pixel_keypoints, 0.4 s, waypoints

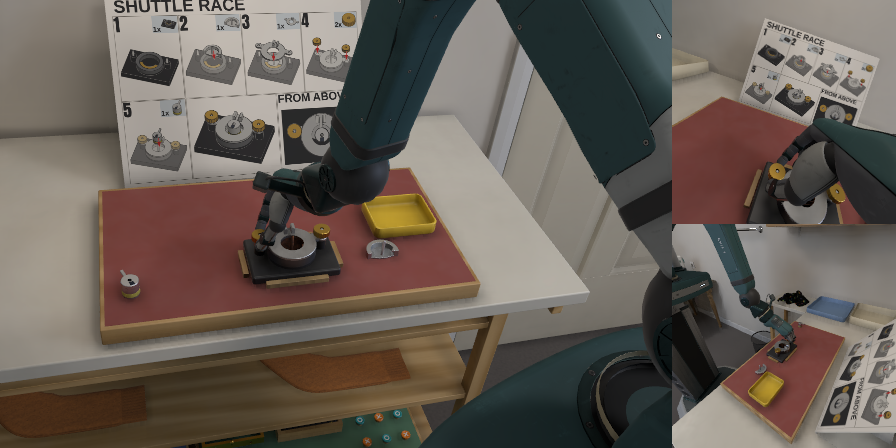R -101 12 963, -48 71 52, -9 -62 78, 12, tips 15 27 124, 16 64 126, 6 43 74. Base. Camera 689, 9 -78 -62

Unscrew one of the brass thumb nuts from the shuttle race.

R465414500426518505426505495t502518495i503481493m500500497 B500500500
